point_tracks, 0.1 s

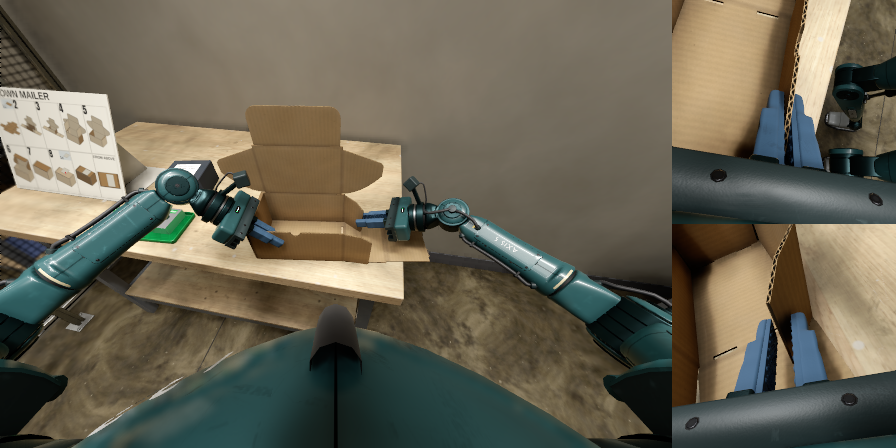R 68 -10 581, -89 4 46, 31 -68 66, 14. L -130 35 503, 73 48 48, -4 73 -69, 3. Base. Head 0 47. Camera 469, 0 -68 -73
0: (409.2, 216.6, 0.526)
1: (359.5, 223.4, 0.570)
2: (362.6, 214.8, 0.592)
10: (225.2, 211.5, 0.446)
11: (275.8, 242.7, 0.495)
12: (278.0, 234.9, 0.511)
base: (0.000, 0.000, 0.000)
head: (-0.001, 0.819)

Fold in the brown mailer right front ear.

0: (402.6, 213.8, 0.535)
1: (353.9, 226.5, 0.562)
2: (354.6, 217.3, 0.585)
10: (225.4, 211.6, 0.446)
11: (276.1, 242.3, 0.496)
12: (278.0, 235.4, 0.510)
head: (0.000, 0.816)
